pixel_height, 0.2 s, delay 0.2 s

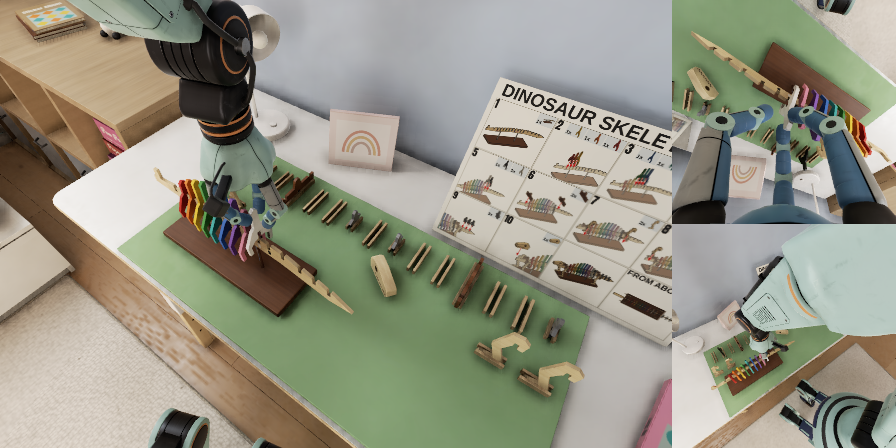R -117 415 357, 4 100 0, -83 3 56, 18, tips 0 -23 147, 12 7 148, -14 7 148. Base. Camera 600, 0 78 63, 100 0 0

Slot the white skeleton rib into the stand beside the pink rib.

R256221165500499499485t500500500i496500499m503500499 B500500500
